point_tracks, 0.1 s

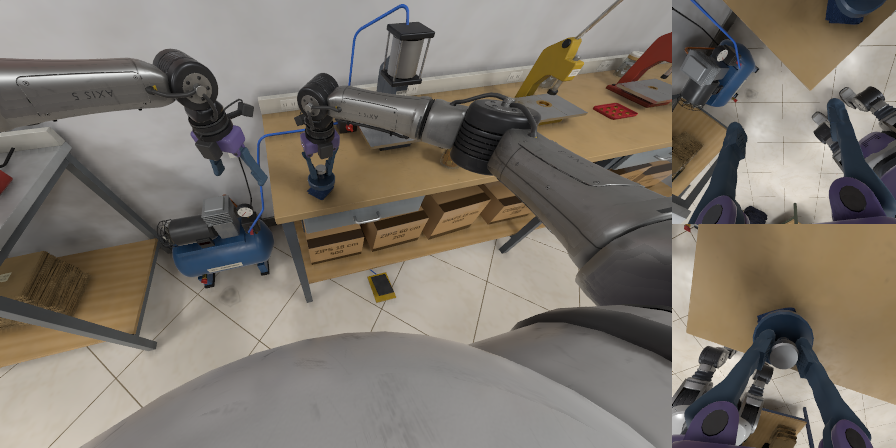R -42 -148 647, -4 52 85, 92 -32 23, 24. L -224 -117 538, 4 50 86, 96 23 -18, 100. Camera 508, 0 -59 -80
0: (319.0, 133.8, 0.545)
1: (312.5, 172.3, 0.642)
2: (327.2, 168.2, 0.653)
10: (213.8, 128.8, 0.434)
11: (262.1, 177.9, 0.527)
12: (216.8, 167.8, 0.548)

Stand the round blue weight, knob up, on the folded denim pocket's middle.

0: (318.6, 140.2, 0.557)
1: (313.8, 176.6, 0.655)
2: (325.2, 173.4, 0.663)
10: (213.8, 128.8, 0.434)
11: (262.2, 178.0, 0.527)
12: (216.8, 167.8, 0.548)
